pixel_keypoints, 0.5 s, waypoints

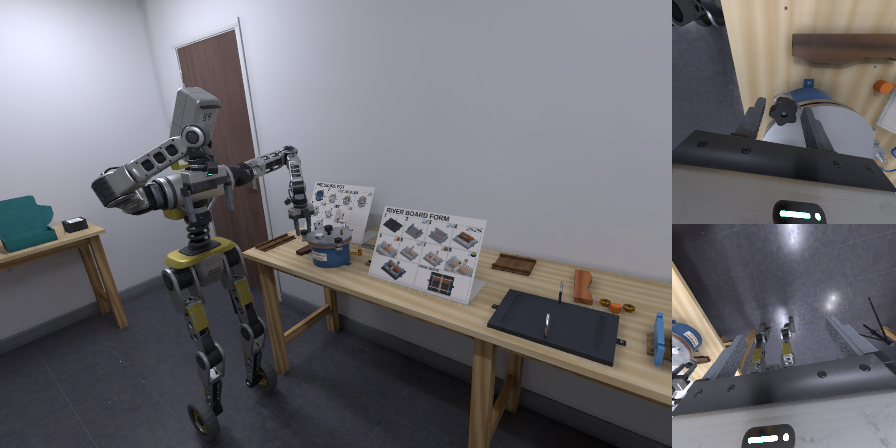R -350 -35 990, 8 94 33, -64 30 -71, 110. L -150 34 1627, 8 94 33, 79 -27 55, 50. Base. Camera 699, -9 -94 -33

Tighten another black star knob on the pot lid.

R367417500 L464473501467506509468513492 B500500500
